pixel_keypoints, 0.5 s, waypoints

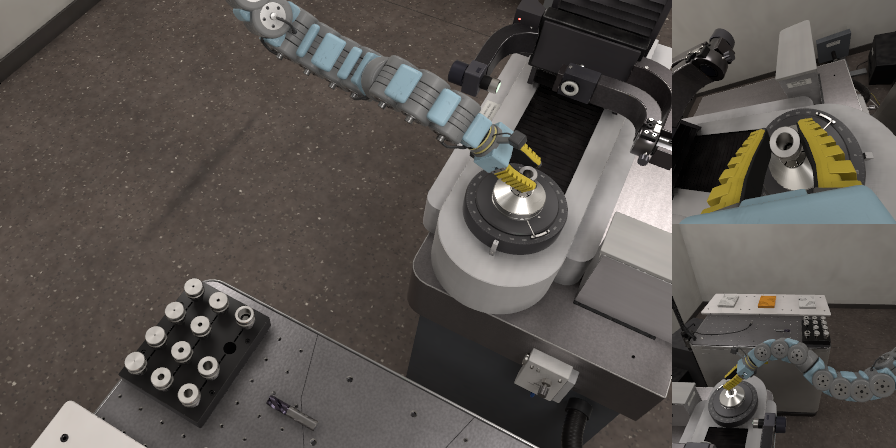R 394 -98 1282, 78 46 43, -30 87 -39, 34. Base. Camera 1167, -1 -56 -83

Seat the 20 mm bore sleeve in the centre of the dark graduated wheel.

R655371512695412508692436506 B500500500
